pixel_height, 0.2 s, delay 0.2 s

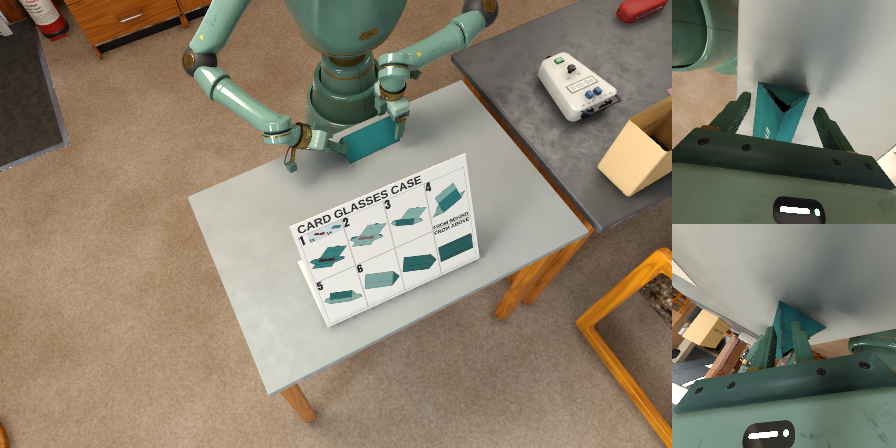R -54 1154 858, 74 66 16, -63 58 52, 22. L 87 1154 944, -2 100 -1, 46 0 -89, 88. Base. Camera 1201, -5 88 47, 100 6 0

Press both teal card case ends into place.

R339148046 L398118047495500511500 B500500500
